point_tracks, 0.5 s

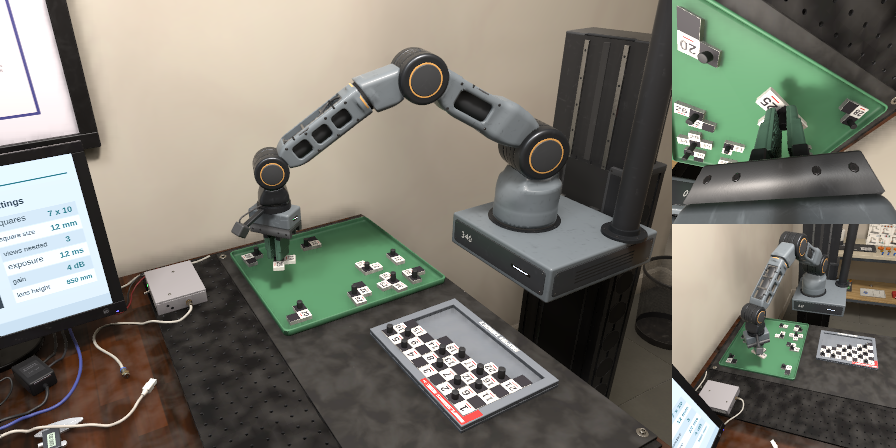R -124 58 1170, 3 89 45, -91 -17 39, 11. Base. Camera 1441, -4 -89 -45
0: (272.6, 198.7, 1.117)
1: (283.3, 251.4, 1.164)
2: (270.9, 248.8, 1.176)
base: (0.000, 0.000, 0.000)

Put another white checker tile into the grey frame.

0: (314.4, 206.6, 1.071)
1: (319.1, 262.0, 1.116)
2: (315.2, 257.6, 1.133)
